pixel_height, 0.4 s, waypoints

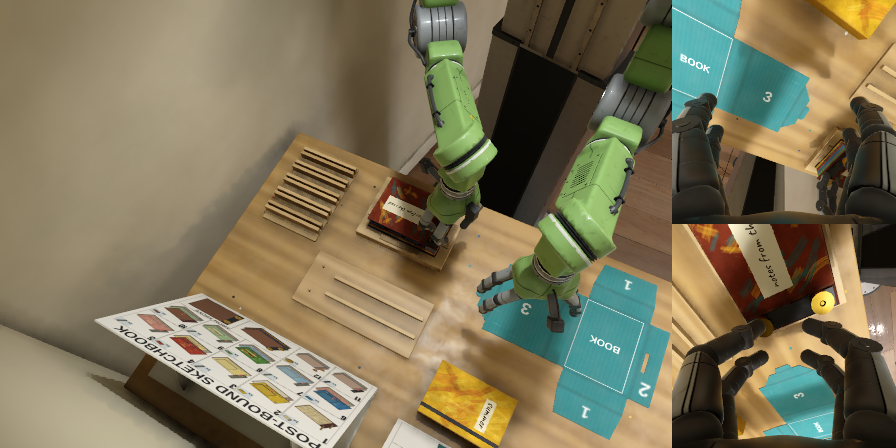R 136 922 456, 0 100 0, 80 0 61, 35, tips 18 -25 147, 18 26 146, -18 25 147, -18 -25 147. L 248 865 281, 0 100 0, -100 0 7, 126, tips 18 74 147, 18 -74 147, -18 -74 147, -18 74 147. Base. Camera 1014, -8 89 45, 100 9 0

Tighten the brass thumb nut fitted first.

R442229090500534500499t500500500i500500500m500500500r500500500 L537301155500500500500i500500500m500500500r500500500 B500500500
